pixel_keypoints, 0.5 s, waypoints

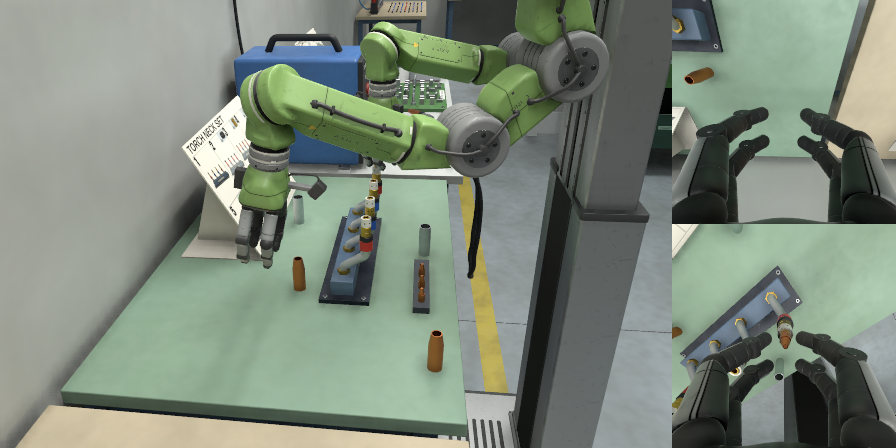R 105 -145 1310, 3 89 45, 69 -35 63, 26, tips 18 -21 147, 18 21 146, -18 21 147, -18 -21 147. L -121 41 927, -14 87 47, -14 45 -88, 34, tips 18 25 147, 18 -25 146, -18 -25 146, -18 25 146. Base. Camera 652, -3 -89 -45

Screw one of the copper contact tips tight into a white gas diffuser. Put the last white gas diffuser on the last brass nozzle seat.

R547324508547406501547395514t500499500i500500500m500500500r500500500 L430436500t500500500i500500500m500501500r500499500 B500500500
